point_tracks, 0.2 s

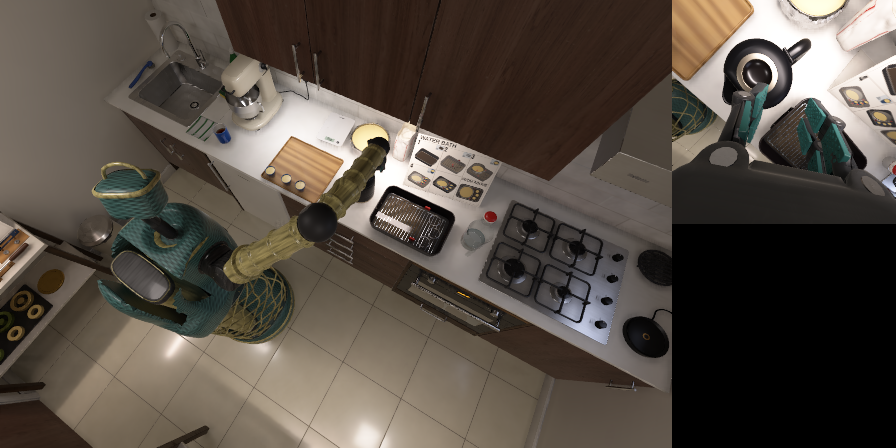R 177 -265 1460, 5 13 99, 100 -4 -4, 51. Base. Camera 1544, -3 -40 -92
0: (375.4, 156.9, 1.342)
1: (365.6, 166.1, 1.462)
2: (381.1, 165.4, 1.459)
base: (0.000, 0.000, 0.000)

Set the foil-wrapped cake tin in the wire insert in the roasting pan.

0: (364.1, 151.6, 1.355)
1: (355.9, 159.9, 1.477)
2: (372.0, 160.9, 1.470)
